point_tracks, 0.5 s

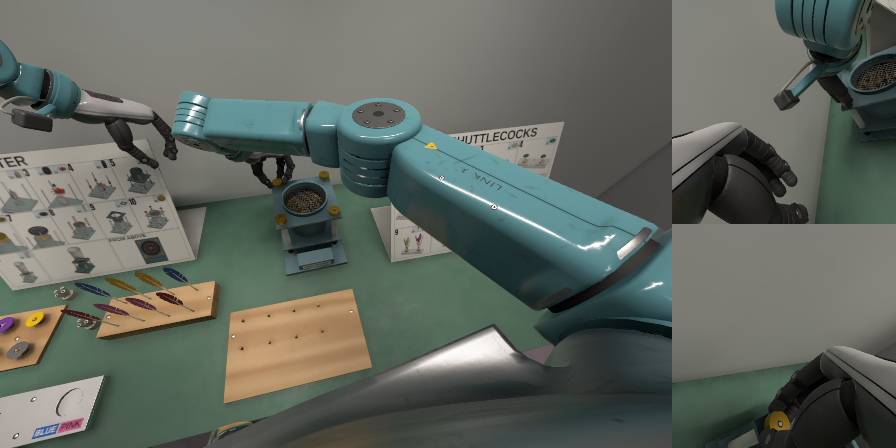R -149 -109 559, 0 60 80, 70 -57 42, 16, tips 16 28 124, 21 58 126, 4 61 125. L -358 -136 457, 0 60 80, -57 66 -50, 19, tips 15 -30 125, 21 -64 126, 4 -64 125. Base. Head -19 53. Camera 535, 0 -60 -80
0: (262.7, 135.3, 0.462)
1: (269.4, 182.7, 0.551)
2: (281.2, 175.6, 0.566)
3: (0.016, 0.028, 0.124)
4: (0.021, 0.058, 0.126)
5: (0.004, 0.061, 0.125)
10: (113.3, 93.9, 0.361)
11: (150.2, 161.5, 0.447)
12: (168.7, 151.7, 0.467)
13: (0.015, -0.030, 0.125)
14: (0.021, -0.064, 0.126)
15: (0.004, -0.064, 0.125)
base: (0.000, 0.000, 0.000)
head: (-0.331, 0.921)

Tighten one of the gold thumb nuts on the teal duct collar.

0: (261.9, 136.3, 0.462)
1: (266.4, 185.1, 0.547)
2: (282.5, 175.5, 0.568)
3: (0.016, 0.022, 0.124)
4: (0.021, 0.068, 0.125)
5: (0.003, 0.069, 0.125)
10: (112.8, 94.0, 0.361)
11: (150.0, 161.6, 0.447)
12: (168.5, 151.7, 0.467)
14: (0.021, -0.065, 0.126)
head: (-0.329, 0.921)
